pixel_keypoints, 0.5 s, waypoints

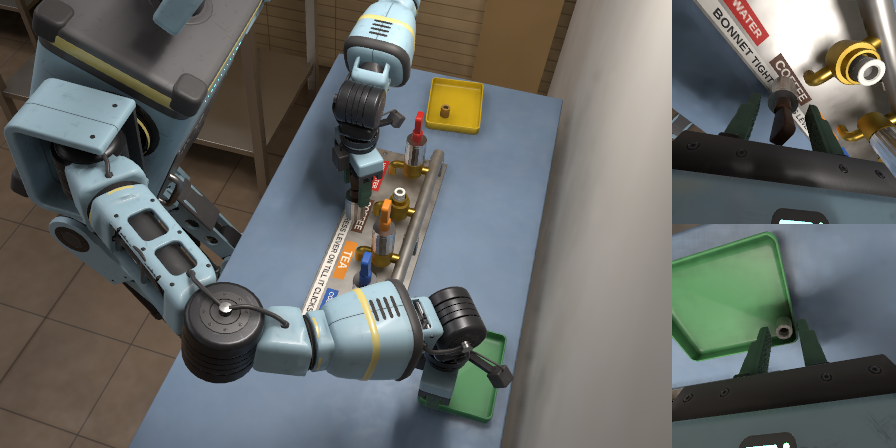R 158 262 1072, 0 63 77, -32 73 -60, 33. L 39 -67 1289, -1 63 78, 39 72 -58, 56. Base. Camera 1033, 0 -63 -77

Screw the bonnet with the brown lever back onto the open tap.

R607691503601725503593769503 L521393517527480515511439515
